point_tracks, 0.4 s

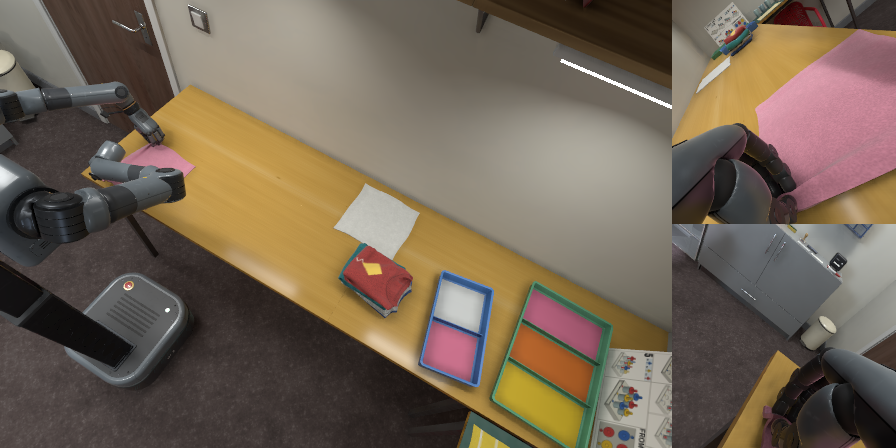R -887 -184 1476, -11 49 86, -86 -49 17, 2, tips 18 42 119, 25 59 122, 6 62 122, -14 63 121. L -768 -342 1582, -11 50 86, -87 -47 16, 4, tips 18 -42 119, 25 -60 123, 6 -64 123, -14 -63 121. Base. Camera 2115, 11 -50 -86
0: (92.9, 155.7, 1.372)
1: (108.7, 177.0, 1.474)
2: (104.4, 174.3, 1.478)
3: (0.018, 0.042, 0.119)
4: (0.025, 0.059, 0.122)
5: (0.006, 0.062, 0.122)
6: (-0.014, 0.063, 0.121)
10: (140.9, 119.7, 1.479)
11: (148.1, 139.5, 1.584)
12: (152.6, 142.0, 1.580)
13: (0.018, -0.042, 0.119)
14: (0.025, -0.060, 0.123)
15: (0.006, -0.064, 0.123)
16: (-0.014, -0.063, 0.121)
base: (0.000, 0.000, 0.000)

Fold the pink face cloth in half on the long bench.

0: (94.8, 157.0, 1.374)
1: (110.1, 178.1, 1.476)
2: (106.3, 175.7, 1.479)
3: (0.021, 0.064, 0.109)
4: (0.024, 0.044, 0.116)
5: (0.006, 0.053, 0.120)
6: (-0.014, 0.059, 0.121)
10: (141.6, 120.7, 1.481)
11: (149.0, 140.6, 1.586)
12: (152.8, 142.7, 1.583)
13: (0.021, -0.064, 0.109)
14: (0.024, -0.045, 0.117)
15: (0.006, -0.055, 0.120)
16: (-0.014, -0.059, 0.121)
